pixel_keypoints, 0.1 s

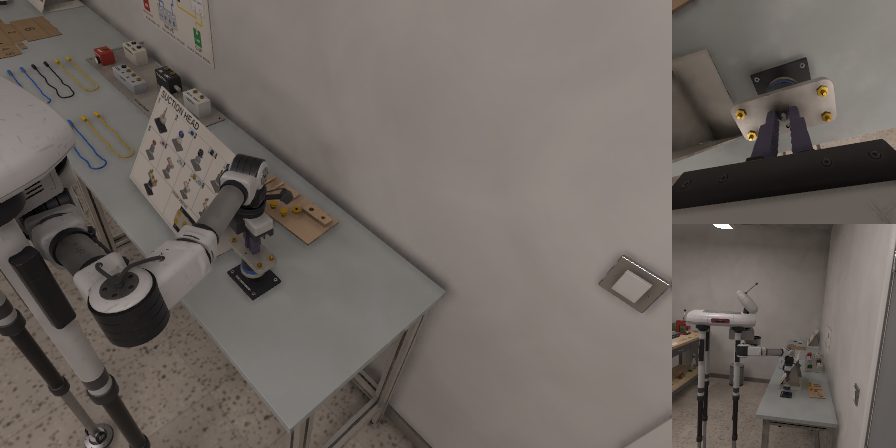R -198 51 1066, -10 70 71, 64 59 -49, 15. Base. Camera 935, 10 -70 -71

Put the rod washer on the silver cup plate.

R414478501413526500419537503 B500500500
